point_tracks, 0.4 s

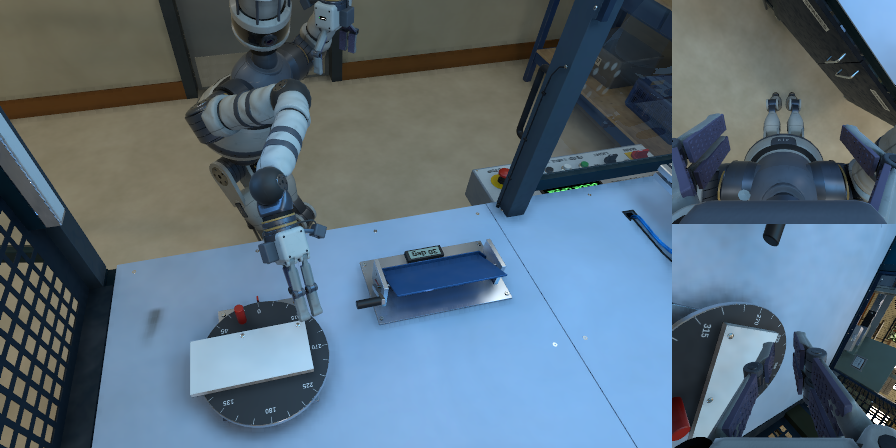R -57 153 808, 28 96 7, 49 -8 -87, 21. L -6 -398 1080, 0 67 75, -54 63 -56, 120. Camera 850, 0 -66 -75
0: (285.2, 243.9, 0.800)
1: (299.1, 305.4, 0.826)
2: (308.7, 307.4, 0.790)
10: (332.2, 10.6, 0.990)
11: (316.5, 73.3, 1.041)
12: (347.5, 49.1, 1.119)

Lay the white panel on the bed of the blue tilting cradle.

0: (311.2, 274.1, 0.808)
1: (317.7, 338.2, 0.820)
2: (319.1, 342.3, 0.779)
10: (332.3, 10.6, 0.990)
11: (316.6, 73.3, 1.041)
12: (347.5, 49.1, 1.119)
